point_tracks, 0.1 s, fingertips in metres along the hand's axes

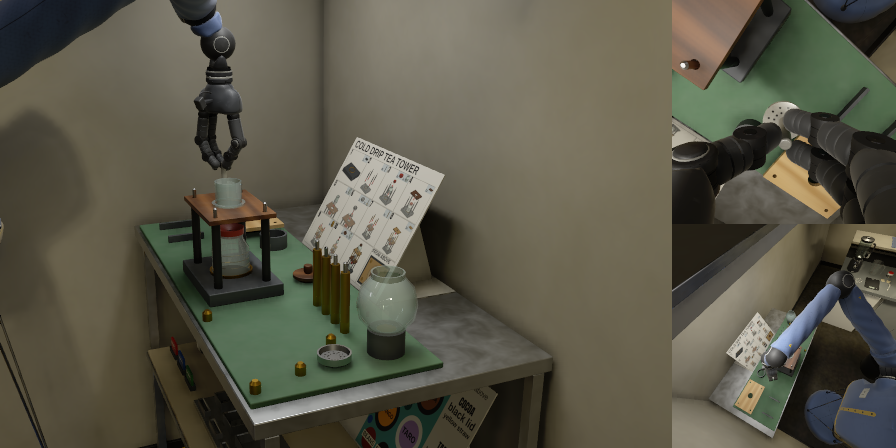R -263 -148 1767, -1 95 30, -86 -17 49, 1, tips 0 -13 177, 15 8 177, -15 13 179. Base. Camera 643, 1 -95 -31
0: (219.3, 107.1, 1.730)
1: (224.8, 159.5, 1.762)
2: (217.5, 158.3, 1.772)
3 thumb: (0.000, -0.013, 0.177)
4 index: (0.015, 0.008, 0.177)
5 middle: (-0.015, 0.013, 0.179)
base: (0.000, 0.000, 0.000)

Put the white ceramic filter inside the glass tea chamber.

0: (218.9, 92.1, 1.720)
1: (224.1, 145.1, 1.751)
2: (217.2, 144.1, 1.761)
3 thumb: (0.000, -0.009, 0.175)
5 middle: (-0.015, 0.007, 0.177)
